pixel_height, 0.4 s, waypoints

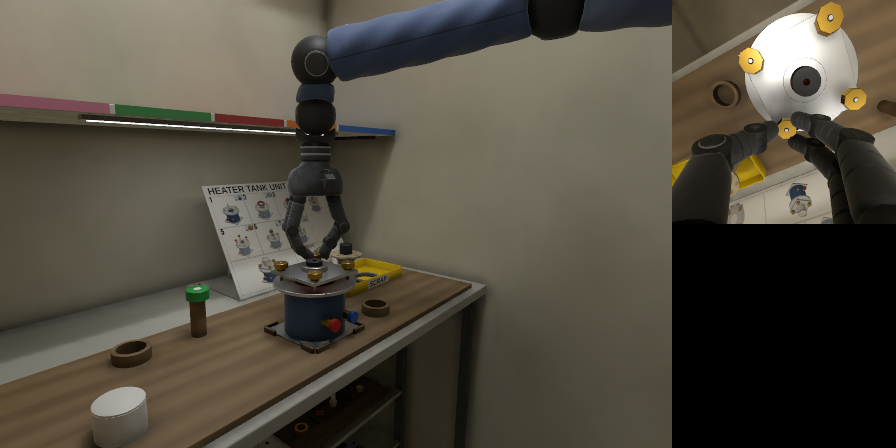R -40 189 782, 0 100 0, -94 0 -33, 12, tips 0 -18 176, 15 17 177, -15 16 177. Base. Camera 344, 0 17 99, 100 -1 0

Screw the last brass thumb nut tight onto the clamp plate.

R314249155500581500488t500524488i500482493m500482493 B500500500
